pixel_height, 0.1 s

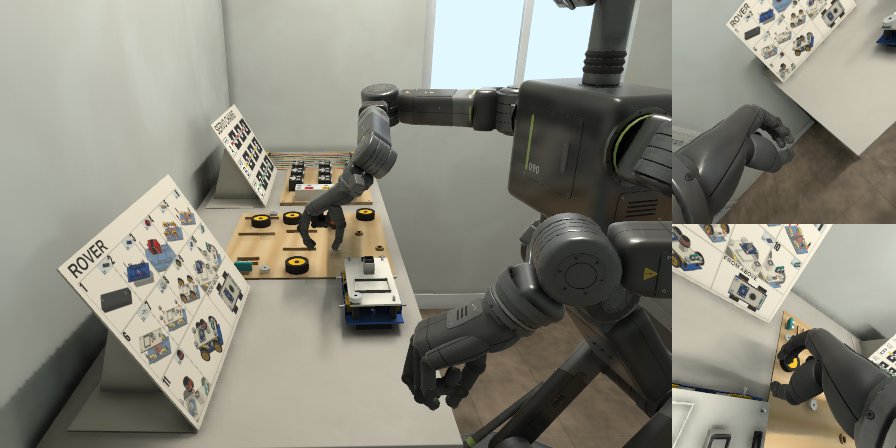R -28 446 987, 0 100 0, -98 0 20, 36, tips 15 21 124, 24 72 126, 7 72 125, -10 40 66, -21 39 59. L 123 400 460, 0 100 0, 97 0 -23, 5, tips 15 -37 124, 24 -56 125, 6 -57 125, -10 -40 66, -22 -39 60. Base. Camera 551, 0 38 93, 100 0 0

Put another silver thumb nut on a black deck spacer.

R312234100500498500499t500501500i500500500m500500500r500500499l500500500 L442394151500500500501t500501500i500500500m499501500r500500500l500500500 B500500500
